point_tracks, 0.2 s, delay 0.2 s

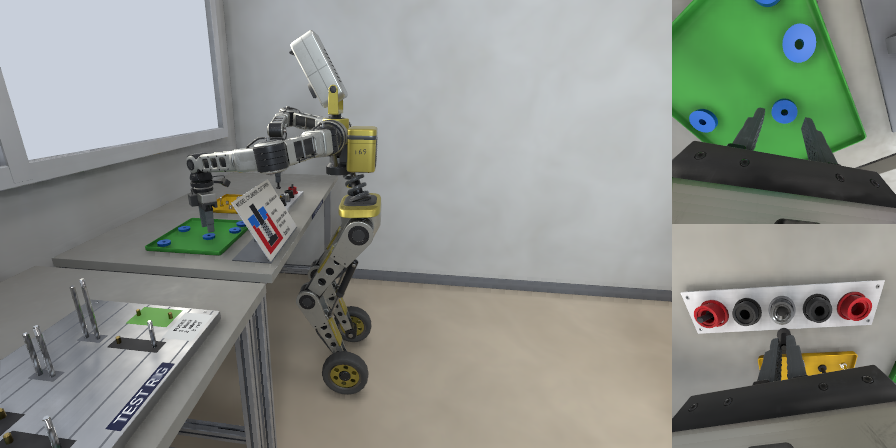R -255 -197 1527, -1 94 34, 3 34 -94, 9. L -427 6 1151, 0 94 34, 60 27 -75, 52. Base. Camera 449, 0 -94 -34
0: (275.8, 150.8, 1.486)
1: (277.5, 177.6, 1.540)
2: (276.7, 179.0, 1.513)
10: (202.1, 189.7, 1.110)
11: (210.4, 227.9, 1.124)
12: (203.3, 221.8, 1.178)
base: (0.000, 0.000, 0.000)

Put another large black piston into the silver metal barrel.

0: (281.3, 154.5, 1.489)
1: (282.9, 181.2, 1.542)
2: (282.3, 182.6, 1.517)
10: (202.1, 189.7, 1.110)
11: (210.4, 227.9, 1.124)
12: (203.3, 221.9, 1.178)
